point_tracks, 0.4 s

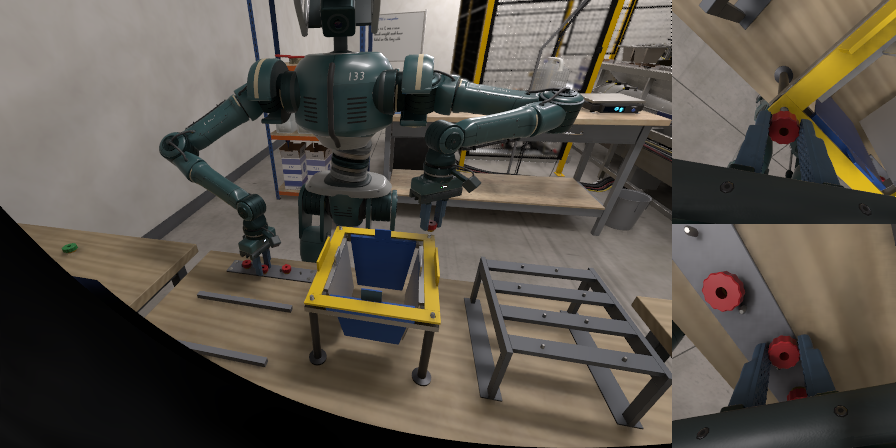R -222 134 934, 3 86 52, -47 47 -75, 28. L 231 -2 743, 3 86 51, -93 21 -29, 27. Base. Camera 613, -4 -86 -52
0: (256.0, 233.9, 0.872)
1: (267.5, 262.3, 0.952)
2: (257.2, 271.4, 0.916)
10: (437.0, 176.0, 0.682)
11: (421.8, 224.2, 0.737)
12: (438.2, 220.2, 0.750)
base: (0.000, 0.000, 0.000)

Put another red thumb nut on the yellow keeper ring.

0: (255.5, 231.5, 0.868)
1: (264.2, 262.8, 0.938)
2: (259.8, 266.7, 0.922)
10: (437.1, 176.0, 0.682)
11: (426.6, 223.0, 0.740)
12: (433.5, 221.3, 0.746)
